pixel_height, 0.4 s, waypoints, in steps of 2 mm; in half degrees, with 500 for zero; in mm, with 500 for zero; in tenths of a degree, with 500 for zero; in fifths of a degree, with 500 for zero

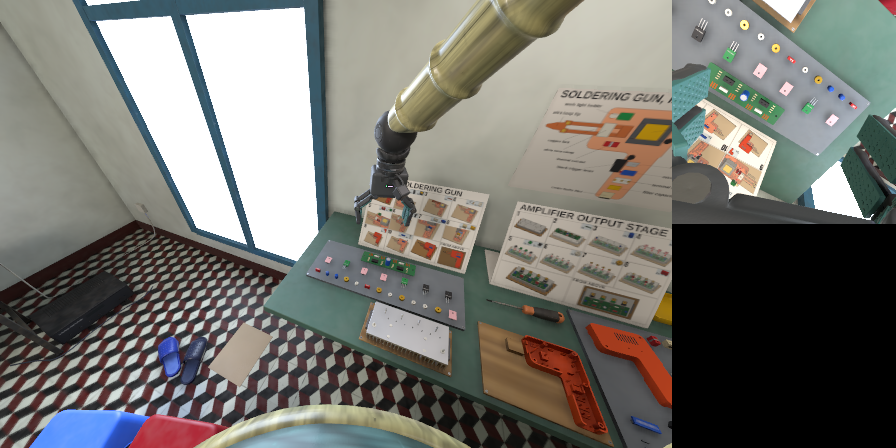R 124 364 487, 0 100 0, -100 0 7, 112. Base. Head 4 38. Camera 1467, 0 61 79, 100 0 0

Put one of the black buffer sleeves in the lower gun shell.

R381219551 B500500363
